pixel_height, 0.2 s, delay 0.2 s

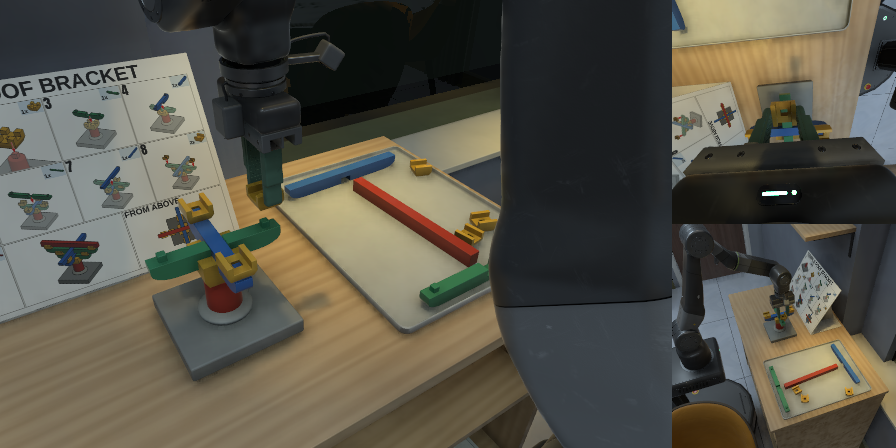R -80 303 510, 0 100 1, 54 0 -84, 33. Base. Camera 488, 1 57 82, 100 -2 0

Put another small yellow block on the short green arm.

R262198170500500500490 B500500500
